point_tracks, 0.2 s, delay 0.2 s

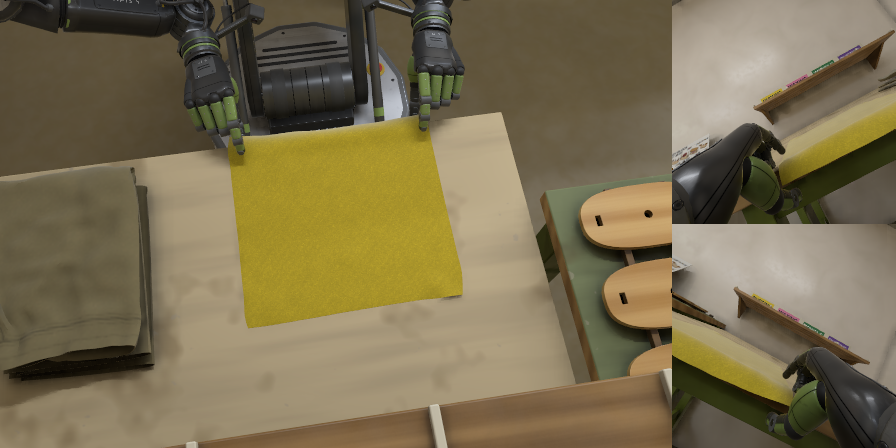R -149 -129 1054, 31 89 33, 9 31 -95, 36, tips 15 12 124, 15 81 125, 6 44 74, -10 40 66, -21 39 59. L 131 -167 1073, -10 95 30, -10 -31 95, 35, tips 15 -12 124, 15 -82 125, 6 -43 74, -10 -40 66, -21 -39 59. Base. Camera 931, 0 -37 -93
0: (210.6, 65.3, 1.015)
1: (240.1, 136.5, 1.081)
2: (238.6, 143.6, 1.028)
3: (0.015, 0.012, 0.124)
4: (0.015, 0.081, 0.125)
5: (0.006, 0.044, 0.074)
6: (-0.010, 0.040, 0.066)
7: (-0.021, 0.039, 0.059)
10: (428.7, 39.2, 1.037)
11: (414.1, 114.6, 1.099)
12: (421.6, 120.3, 1.047)
13: (0.015, -0.012, 0.124)
14: (0.015, -0.082, 0.125)
15: (0.006, -0.043, 0.074)
16: (-0.010, -0.040, 0.066)
17: (-0.021, -0.039, 0.059)
base: (0.000, 0.000, 0.000)

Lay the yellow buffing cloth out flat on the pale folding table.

0: (210.8, 71.9, 1.004)
1: (240.6, 143.4, 1.070)
2: (239.1, 151.0, 1.017)
5: (0.006, 0.043, 0.074)
6: (-0.010, 0.041, 0.066)
7: (-0.021, 0.039, 0.060)
10: (430.9, 47.0, 1.028)
11: (416.1, 122.5, 1.090)
12: (423.8, 128.7, 1.038)
